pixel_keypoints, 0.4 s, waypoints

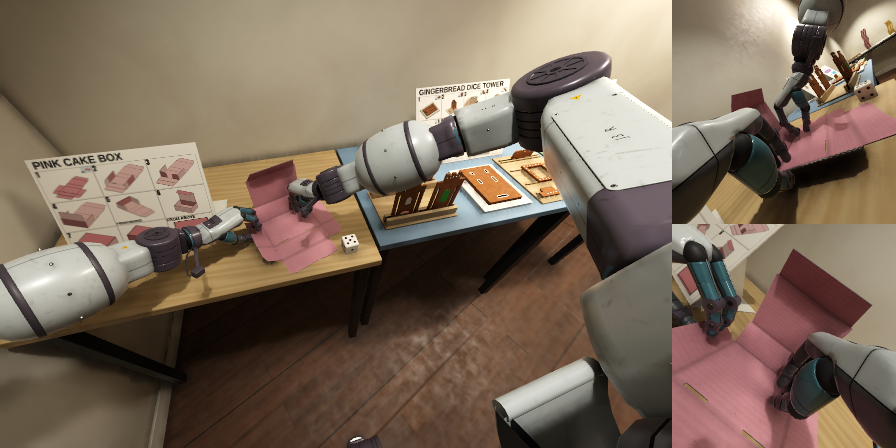R -120 -48 853, -12 54 83, -65 -67 35, 10, tips 22 42 154, 30 73 154, 6 73 155. L -264 24 777, 32 24 92, -52 85 -5, 15, tips 22 -40 153, 30 -75 154, 6 -76 155. Base. Camera 642, 0 -65 -76

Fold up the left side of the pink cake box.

R466449511468487508462476512t499491502i500500500m500500500 L396482491419505494423494495i500501500 B500500500
